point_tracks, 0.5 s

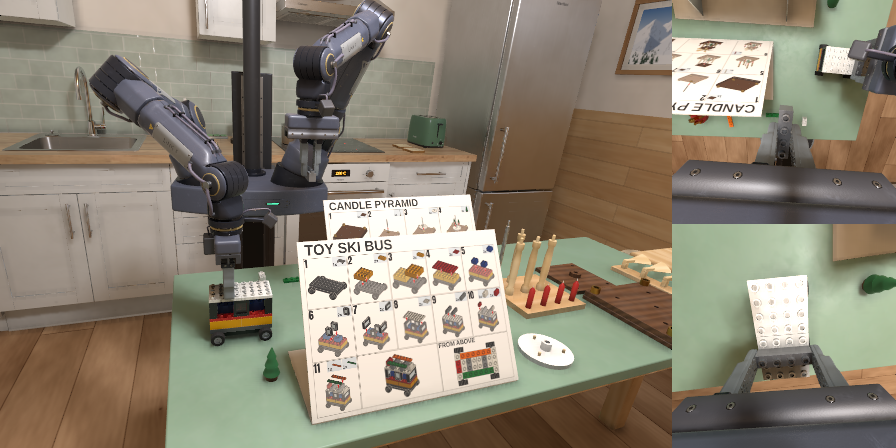R -225 127 835, -6 94 34, 28 35 -90, 63. L -59 -121 899, -7 93 35, -96 4 -29, 14. Base. Camera 1298, 6 -94 -34
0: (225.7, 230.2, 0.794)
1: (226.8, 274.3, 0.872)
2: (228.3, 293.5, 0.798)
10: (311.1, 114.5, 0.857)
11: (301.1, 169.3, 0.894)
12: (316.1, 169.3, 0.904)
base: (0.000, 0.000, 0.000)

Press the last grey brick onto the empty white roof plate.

0: (225.8, 230.1, 0.794)
1: (226.9, 273.1, 0.877)
2: (228.6, 294.9, 0.793)
10: (311.0, 114.6, 0.857)
11: (304.3, 169.4, 0.896)
12: (313.0, 169.4, 0.901)
